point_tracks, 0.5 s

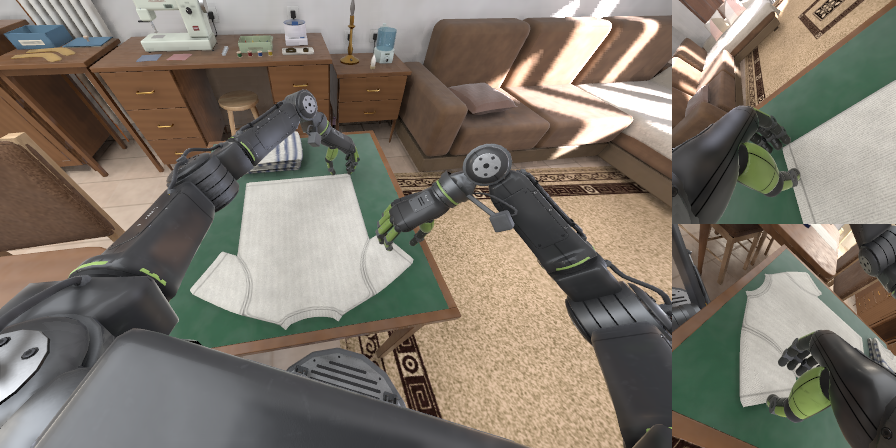R 149 43 515, -1 61 79, -99 12 -11, 43, tips 15 19 124, 21 75 125, 4 79 125, -12 76 122, -27 78 109. L 17 -167 705, -1 61 79, -98 15 -13, 35, tips 15 -22 124, 21 -72 126, 4 -72 125, -12 -73 122, -28 -75 109. Base. Head 14 52. Camera 1244, 2 -61 -79
0: (416.2, 206.6, 0.420)
1: (413.7, 240.2, 0.518)
2: (387.3, 243.7, 0.511)
3: (0.015, 0.019, 0.124)
4: (0.021, 0.075, 0.125)
5: (0.004, 0.079, 0.125)
6: (-0.012, 0.076, 0.122)
7: (-0.027, 0.078, 0.109)
10: (341.8, 134.2, 0.610)
11: (331.7, 170.6, 0.701)
12: (349.0, 168.5, 0.708)
13: (0.015, -0.022, 0.124)
14: (0.021, -0.072, 0.126)
15: (0.004, -0.072, 0.125)
16: (-0.012, -0.073, 0.122)
17: (-0.028, -0.075, 0.109)
base: (0.000, 0.000, 0.000)
head: (0.245, 0.907)

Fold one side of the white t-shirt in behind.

0: (408.6, 220.7, 0.452)
1: (406.1, 249.9, 0.550)
2: (383.5, 253.2, 0.543)
3: (0.015, 0.021, 0.124)
4: (0.021, 0.074, 0.125)
5: (0.004, 0.073, 0.125)
6: (-0.012, 0.074, 0.122)
7: (-0.027, 0.076, 0.109)
10: (342.3, 140.0, 0.623)
11: (332.4, 174.9, 0.715)
12: (349.4, 172.8, 0.722)
13: (0.015, -0.021, 0.124)
14: (0.021, -0.072, 0.125)
17: (-0.027, -0.075, 0.109)
